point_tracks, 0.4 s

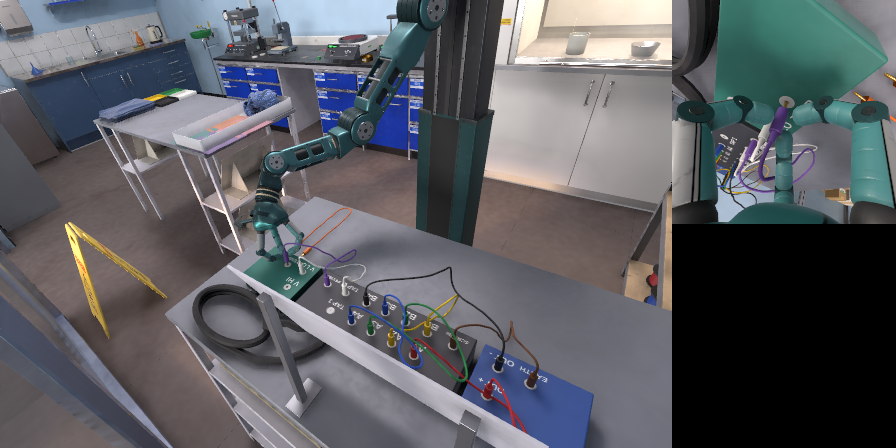R -137 87 912, 30 91 29, 64 -42 65, 23, tips 0 -20 136, 16 9 136, -18 10 137. Base. Camera 1503, -12 -79 -60
0: (267.9, 214.6, 0.877)
1: (278.1, 259.3, 0.898)
2: (289.8, 251.6, 0.926)
3: (0.000, -0.020, 0.136)
4: (0.016, 0.009, 0.136)
5: (-0.018, 0.010, 0.137)
base: (0.000, 0.000, 0.000)

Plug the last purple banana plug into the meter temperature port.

0: (270.5, 217.3, 0.855)
1: (279.1, 260.8, 0.895)
2: (289.5, 251.7, 0.924)
4: (0.017, 0.009, 0.136)
5: (-0.017, 0.010, 0.137)
